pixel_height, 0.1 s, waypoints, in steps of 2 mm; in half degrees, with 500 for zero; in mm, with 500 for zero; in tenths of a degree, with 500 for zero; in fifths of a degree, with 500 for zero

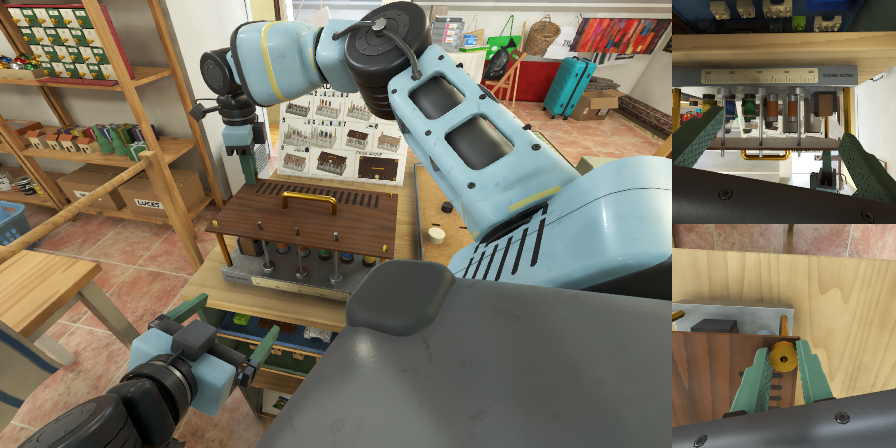R -189 318 552, 0 100 0, -7 0 100, 25. L -148 370 225, 21 45 87, -92 -20 33, 110. Base. Head -55 40. Camera 1325, 0 64 77, 100 0 0

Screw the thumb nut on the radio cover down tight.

R251173503500499500514 L234318478 B500499500 E504499
